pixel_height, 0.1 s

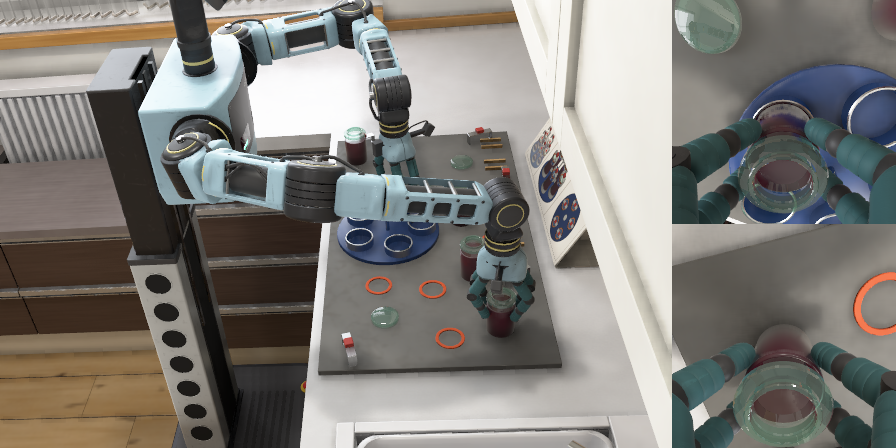R 197 997 1069, 0 100 0, -97 0 26, 34, tips 19 -25 131, 19 25 131, -19 24 131, -19 -25 131. L 39 980 1446, 0 100 0, 42 0 -91, 26, tips 19 21 130, 19 -22 130, -19 -27 131, -19 26 131. Base. Camera 1064, -6 59 80, 100 9 0

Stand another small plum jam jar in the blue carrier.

R500305067500500500484t500507498i500489497m500489497r500511498 L396185083500500500507t500504500i500496500m500496500r500504500 B500500500
